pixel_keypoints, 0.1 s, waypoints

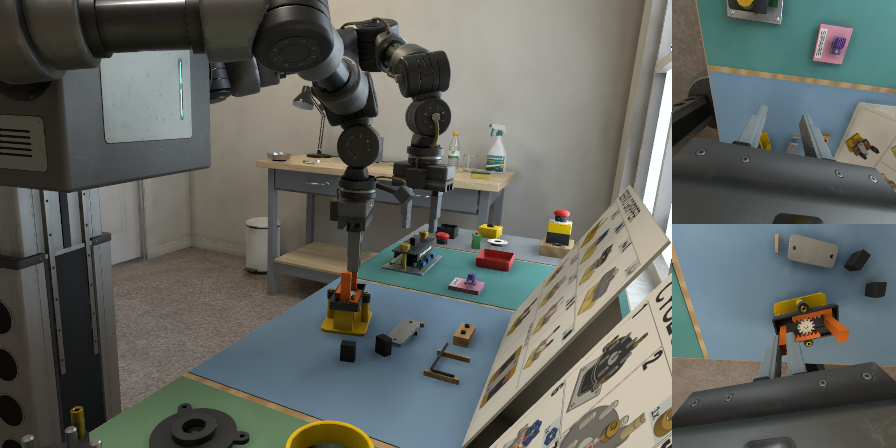R 32 71 867, -4 97 22, -19 21 -96, 9. L 165 0 962, -4 97 23, 84 16 -53, 46. Base. Camera 361, 4 -97 -23

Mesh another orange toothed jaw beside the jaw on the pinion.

R519463500517559496516564505 L586409501597503500567495500 B501500499
